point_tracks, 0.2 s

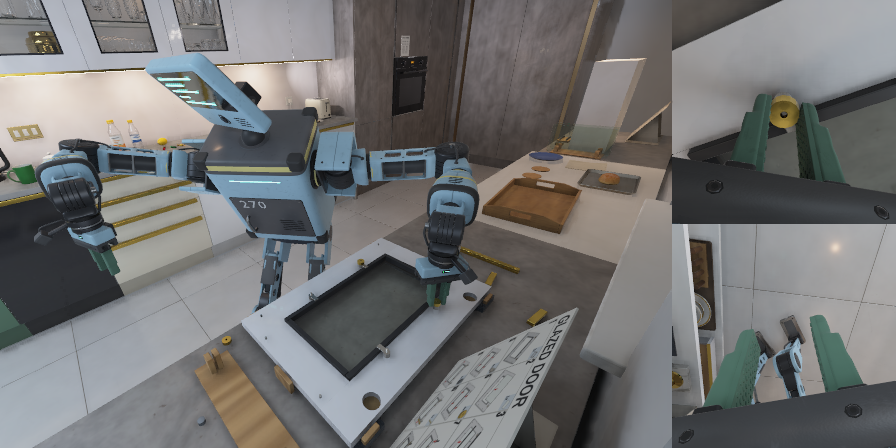R -603 115 797, 5 88 47, -89 -17 42, 40. L 256 193 764, 5 88 47, -99 11 -10, 21. Base. Camera 610, -5 -88 -47
0: (88.0, 226.9, 0.740)
1: (114.4, 269.2, 0.784)
2: (101.4, 263.9, 0.809)
10: (441.0, 259.8, 0.708)
11: (427.9, 299.8, 0.762)
12: (443.3, 297.6, 0.766)
base: (0.000, 0.000, 0.000)

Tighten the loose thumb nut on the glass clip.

0: (87.9, 227.0, 0.740)
1: (114.4, 269.3, 0.784)
2: (101.3, 264.0, 0.810)
10: (440.6, 260.0, 0.707)
11: (427.5, 299.1, 0.764)
12: (443.0, 298.3, 0.764)
